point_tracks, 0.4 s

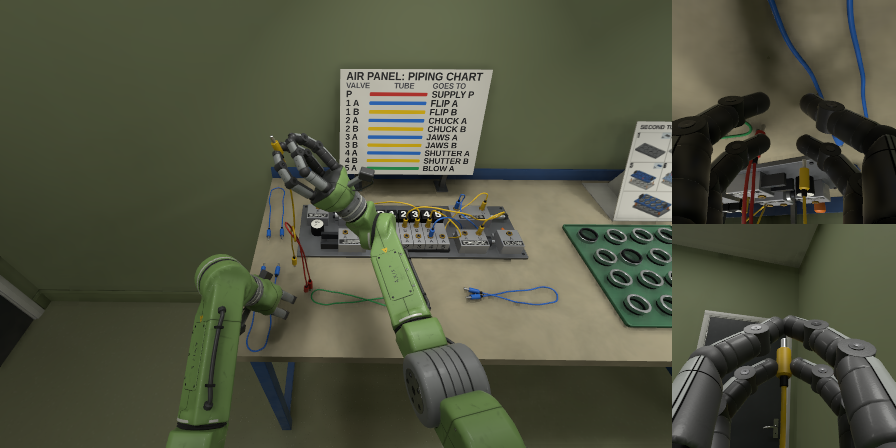R -83 -133 574, -68 -59 -43, 25 -74 63, 0, tips 18 -6 147, 18 6 148, -18 12 147, -18 -12 146. L -139 184 782, 20 35 92, -89 -33 32, 21, tips 18 19 147, 18 -18 147, -18 -19 147, -18 18 147. Base. Head 0 46. Camera 743, 0 -70 -72
0: (334.2, 190.7, 0.625)
1: (285.5, 150.5, 0.568)
2: (289.4, 143.8, 0.581)
3: (0.018, -0.006, 0.147)
4: (0.018, 0.006, 0.148)
5: (-0.018, 0.012, 0.147)
6: (-0.018, -0.012, 0.146)
10: (255.5, 292.3, 0.672)
11: (269.9, 296.4, 0.789)
12: (284.2, 303.5, 0.775)
13: (0.018, 0.019, 0.147)
14: (0.018, -0.018, 0.147)
15: (-0.018, -0.019, 0.147)
16: (-0.018, 0.018, 0.147)
base: (0.000, 0.000, 0.000)
head: (0.000, 0.798)

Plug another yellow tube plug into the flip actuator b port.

0: (334.0, 190.5, 0.632)
1: (285.0, 152.0, 0.574)
2: (288.6, 145.2, 0.587)
3: (0.018, 0.001, 0.145)
4: (0.018, -0.006, 0.143)
5: (-0.018, 0.003, 0.144)
6: (-0.018, -0.005, 0.144)
10: (262.3, 296.3, 0.682)
11: (275.5, 299.2, 0.799)
12: (289.9, 306.4, 0.786)
14: (0.018, -0.019, 0.147)
15: (-0.018, -0.018, 0.147)
16: (-0.018, 0.019, 0.147)
